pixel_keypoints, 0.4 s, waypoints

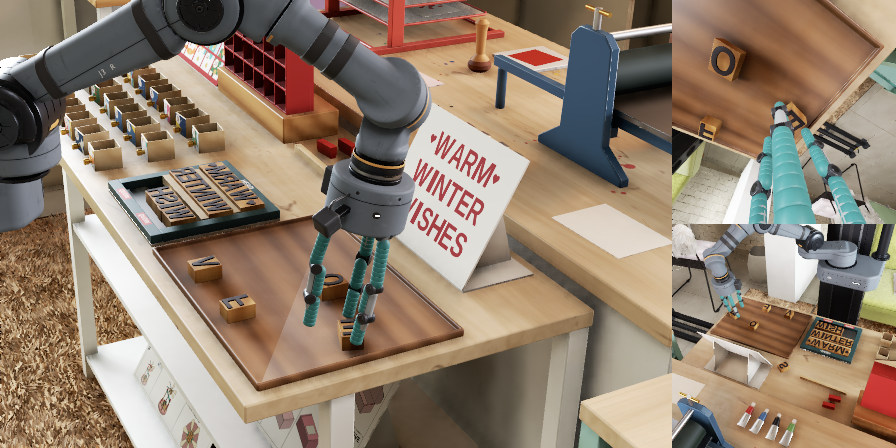R 5 118 1401, -21 89 41, 97 13 22, 58. Base. Camera 766, 1 -90 -44

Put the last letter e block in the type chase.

R523513500478636501527644499
